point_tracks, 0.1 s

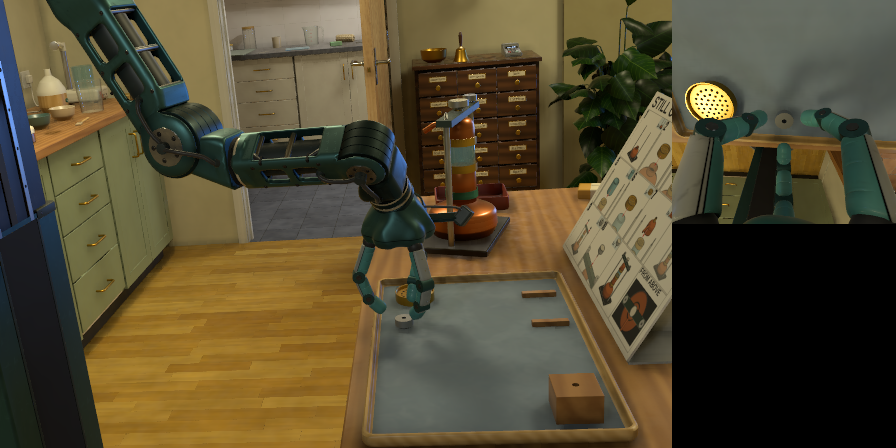R 94 109 1085, 9 95 30, -52 30 -80, 46, tips 0 -31 152, 27 16 152, -27 16 152. Base. Camera 484, -9 -95 -30
0: (396.3, 219.6, 1.049)
1: (411.9, 291.8, 1.111)
2: (391.0, 309.7, 1.058)
3: (0.000, -0.031, 0.152)
4: (0.027, 0.016, 0.152)
5: (-0.027, 0.016, 0.152)
base: (0.000, 0.000, 0.000)

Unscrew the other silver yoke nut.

0: (399.8, 212.1, 1.043)
1: (416.1, 285.1, 1.105)
2: (393.6, 302.7, 1.053)
4: (0.028, 0.016, 0.152)
